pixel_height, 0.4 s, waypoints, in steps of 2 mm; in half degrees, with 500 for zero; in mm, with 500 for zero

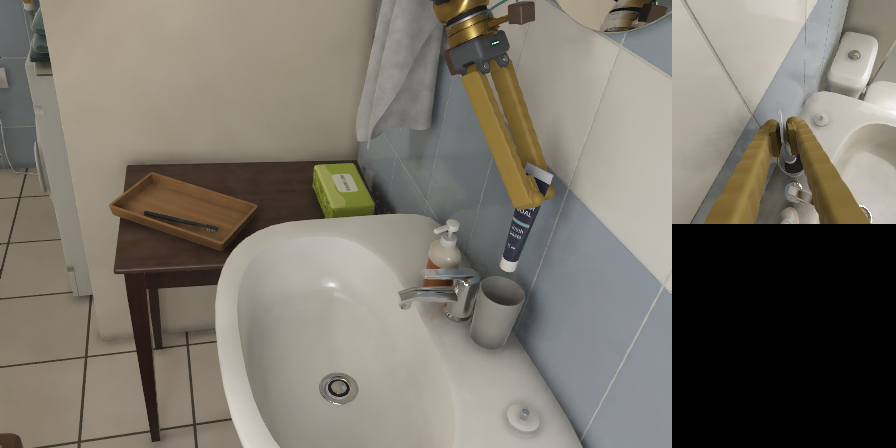R 310 446 725, 45 77 -45, -71 0 -70, 7. Camera 1539, 5 59 81, 100 -9 0

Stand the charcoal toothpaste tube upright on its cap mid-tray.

R420174555499478500498
